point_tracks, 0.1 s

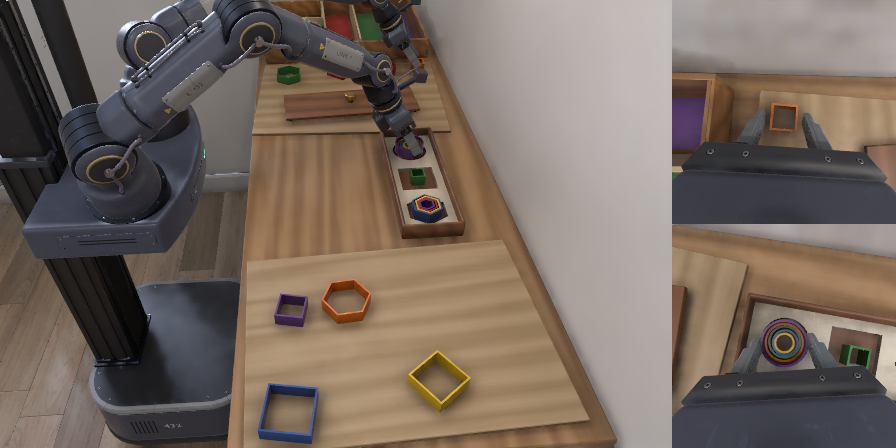R 169 -192 1261, 45 55 71, 33 63 -70, 65. L 232 -483 1585, 58 61 54, 0 67 -74, 53. Base. Camera 750, -1 -74 -67
0: (388.3, 103.9, 1.176)
1: (400.2, 131.0, 1.291)
2: (415.7, 150.1, 1.231)
10: (392.8, 24.7, 1.520)
11: (415.6, 63.4, 1.558)
12: (412.9, 52.3, 1.612)
base: (0.000, 0.000, 0.000)

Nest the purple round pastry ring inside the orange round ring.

0: (388.7, 105.9, 1.180)
1: (400.9, 133.3, 1.292)
2: (415.5, 151.3, 1.236)
10: (392.8, 26.2, 1.523)
11: (415.5, 64.8, 1.561)
12: (412.9, 53.7, 1.615)
